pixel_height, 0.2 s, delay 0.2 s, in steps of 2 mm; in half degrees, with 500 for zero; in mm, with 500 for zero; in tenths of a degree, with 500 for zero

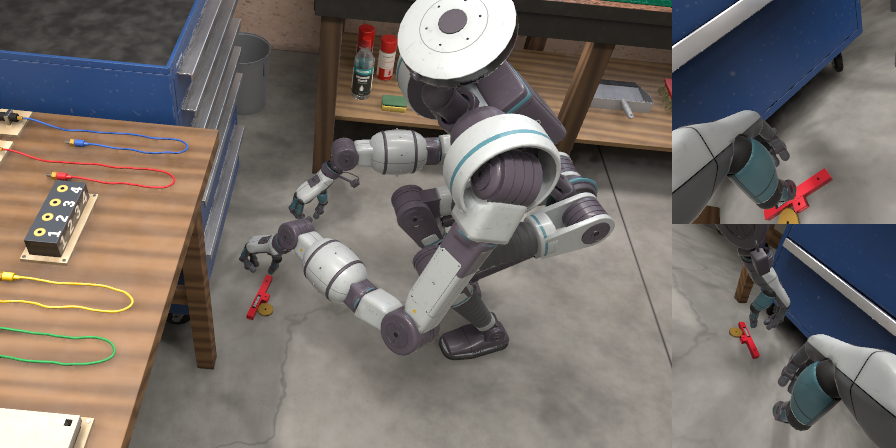R 22 1555 1538, 0 100 1, -93 1 -36, 25, tips 21 35 153, 29 82 155, 6 79 154. L -118 1605 1352, 0 100 0, 94 0 -33, 34, tips 21 -31 153, 30 -85 155, 6 -85 155. Base. Camera 1734, 5 72 70, 100 -7 0

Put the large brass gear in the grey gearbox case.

R309215089500500500558t501452499i493548498m502476446 L262266064
